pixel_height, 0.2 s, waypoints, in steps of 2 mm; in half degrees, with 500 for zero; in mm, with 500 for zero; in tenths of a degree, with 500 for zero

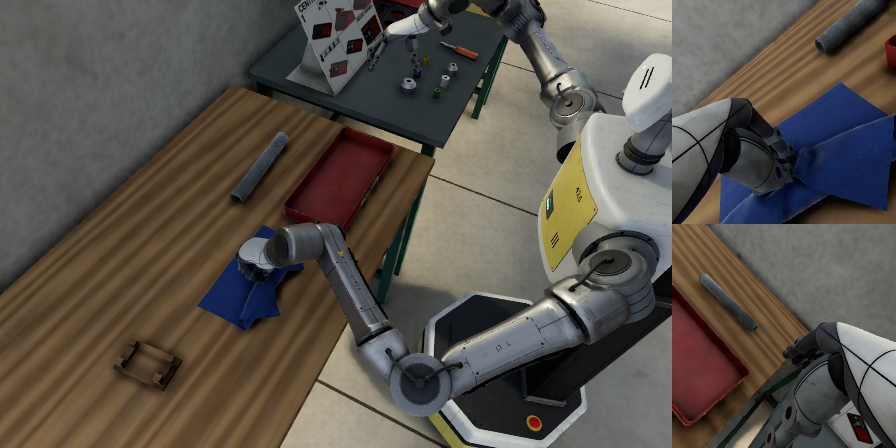R 191 734 1118, 0 100 0, -98 0 17, 104, tips 9 -10 133, 25 112 135, 7 113 135, -11 113 131. L -127 959 611, 0 100 0, 88 0 -47, 0, tips 17 -43 134, 26 -56 136, 6 -55 136, -11 -51 131. Base. Camera 1803, 4 78 62, 100 -5 0

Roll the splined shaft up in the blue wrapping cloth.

R393067534 L262271421500500500500t502482493i497512495m500505497r500500500 B500500500
